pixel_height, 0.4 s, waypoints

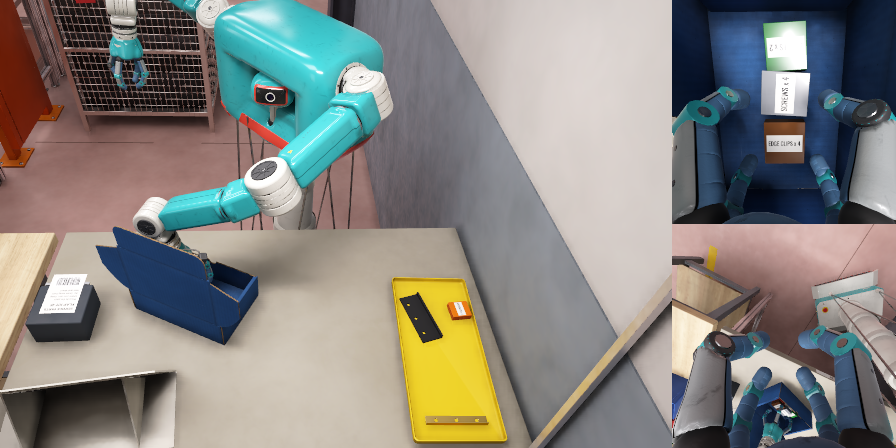R -521 733 1274, -9 99 -9, 97 7 -25, 39, tips 0 -26 123, 27 0 123, 0 26 123, -26 0 123. L -291 996 781, 26 96 -11, 35 -20 -91, 82, tips 0 48 123, 48 0 123, 0 -48 123, -47 0 123. Base. Camera 1061, 5 70 72, 100 -7 0

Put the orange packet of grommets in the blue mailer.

R129081328500500500501t500500500i499500500m500500500r500500500 L203266130506515499503t500500500i501500500m500499500r499500500 B500500500
